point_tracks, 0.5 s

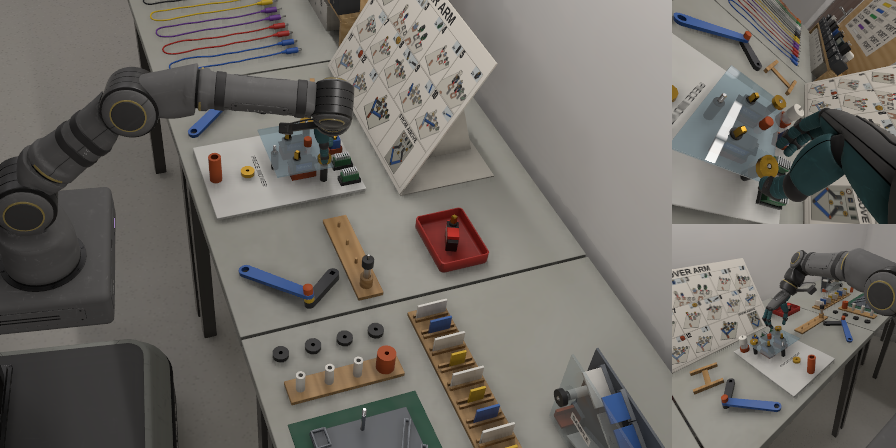R -21 -133 1627, -3 71 71, 1 -71 71, 36, tips 12 15 104, 18 64 105, 3 64 105. Camera 1134, 4 -71 -71
0: (324.8, 94.9, 1.542)
1: (323.1, 159.1, 1.607)
2: (323.9, 138.9, 1.647)
3: (0.012, 0.015, 0.104)
4: (0.018, 0.064, 0.105)
5: (0.003, 0.064, 0.105)

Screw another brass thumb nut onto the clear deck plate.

0: (325.3, 101.4, 1.550)
1: (324.3, 164.8, 1.615)
2: (322.7, 144.5, 1.655)
4: (0.018, 0.063, 0.105)
5: (0.003, 0.063, 0.105)
